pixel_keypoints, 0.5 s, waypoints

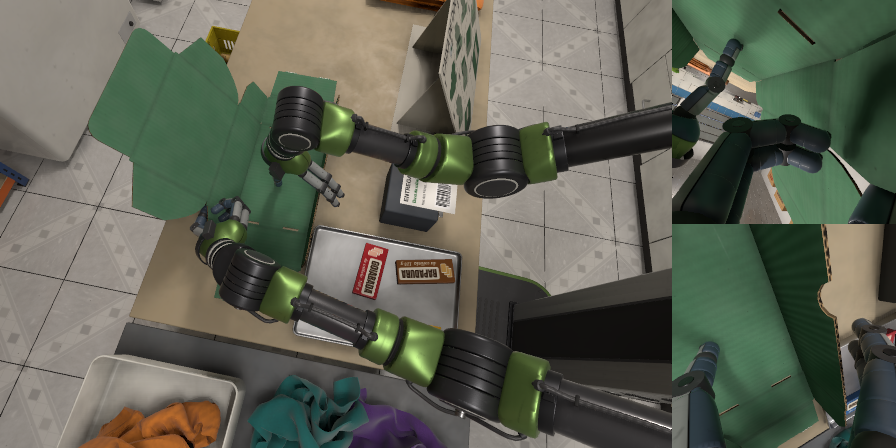R -63 -75 753, 25 45 85, 88 26 -40, 126, tips 0 -76 145, 12 74 147, -12 73 146. L -211 -50 706, -7 -70 71, -92 33 23, 21, tips 0 60 139, 12 22 103, -12 22 106. Base. Camera 727, 5 -34 -94

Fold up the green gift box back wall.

R451390485451437485503452479t500521507i500500500m500500500 L383536508387468497402461500t500500500i500499500m500499500 B500500500
